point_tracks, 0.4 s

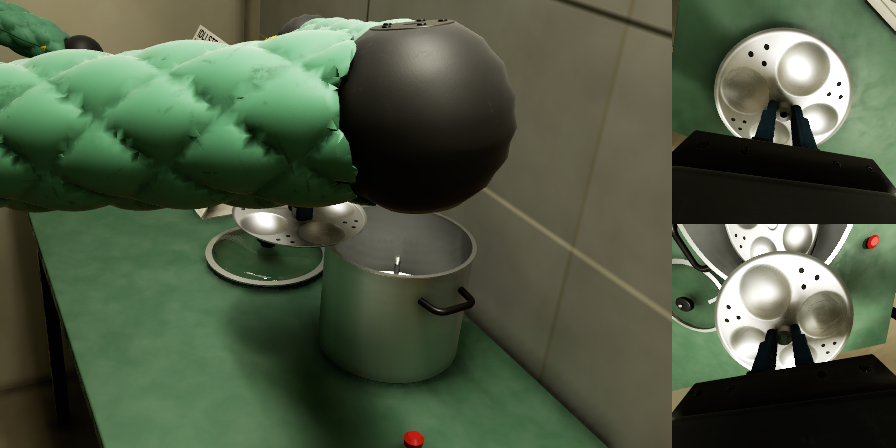R -47 -24 1043, -8 89 46, 38 45 -81, 21. L -530 -152 1680, -7 89 46, 72 36 -59, 21. Base. Camera 1485, 7 -88 -46
0: (305.1, 119.7, 0.988)
1: (294.3, 198.5, 1.059)
2: (304.9, 211.7, 1.027)
10: (83.9, 98.2, 1.625)
11: (93.0, 154.9, 1.668)
12: (82.8, 149.0, 1.692)
base: (0.000, 0.000, 0.000)

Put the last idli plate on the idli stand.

0: (370.9, 116.3, 1.013)
1: (359.8, 196.7, 1.076)
2: (365.3, 203.0, 1.060)
10: (83.7, 98.1, 1.625)
11: (90.3, 153.3, 1.674)
12: (85.2, 150.4, 1.686)
